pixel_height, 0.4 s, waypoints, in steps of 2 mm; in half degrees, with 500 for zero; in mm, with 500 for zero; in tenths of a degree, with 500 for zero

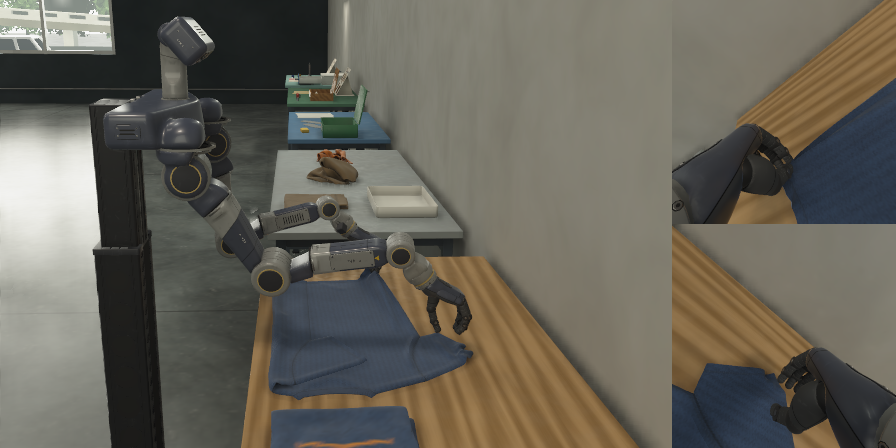R 272 695 1523, 5 100 1, 99 -5 11, 30, tips 14 24 124, 21 69 126, 4 69 125, -12 69 122, -28 70 109. L 118 720 1996, 12 99 1, -99 12 -10, 0, tips 18 -47 122, 22 -60 126, 4 -56 125, -12 -51 121, -28 -53 109. Base. Camera 1572, 0 28 96, 100 -1 0

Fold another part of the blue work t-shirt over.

R449333428499500505519t501491500i500509500m500510500r500511500l501511500 L371268426t501480490i497518493m500507496r500500500l500500500 B500500500
